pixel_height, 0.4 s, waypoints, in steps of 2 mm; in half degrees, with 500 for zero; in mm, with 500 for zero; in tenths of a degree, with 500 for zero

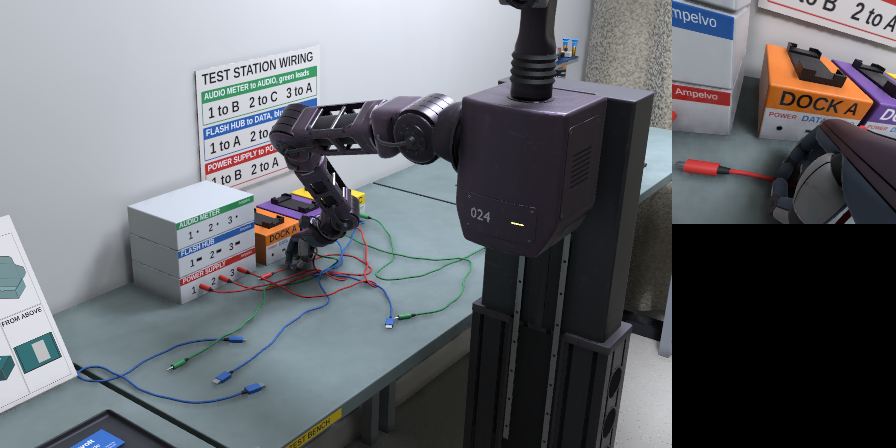R -96 790 1724, -38 91 -18, -42 0 91, 0, tips 15 31 91, 16 43 92, 6 38 54, -9 35 48, -18 35 43. Base. Camera 1642, 0 37 93, 100 -1 0

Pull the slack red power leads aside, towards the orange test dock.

R291269425500500500501t500505497i501494496m500500500r500500500l501499501 B501500500
